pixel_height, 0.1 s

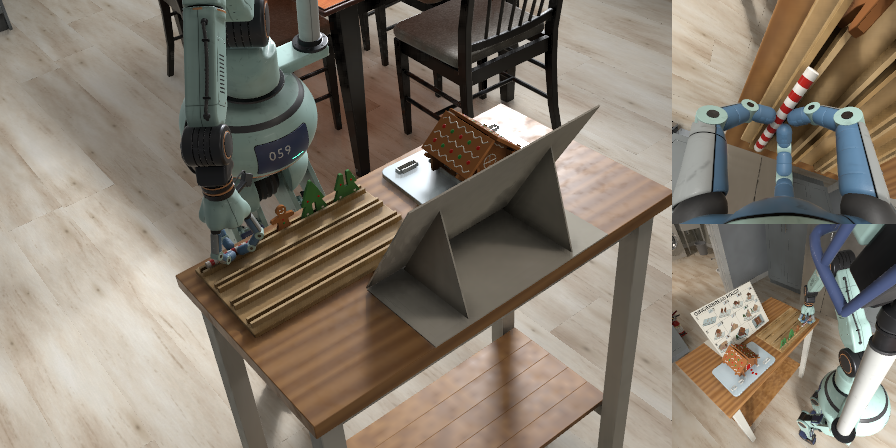R -325 1057 1265, 0 100 0, 58 0 -81, 13, tips 0 -19 133, 11 7 133, -11 6 133. Base. Camera 1080, -8 62 78, 99 12 0

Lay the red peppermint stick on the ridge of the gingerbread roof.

R234251029500500500494t500500500i495497500m504497500 B500500500
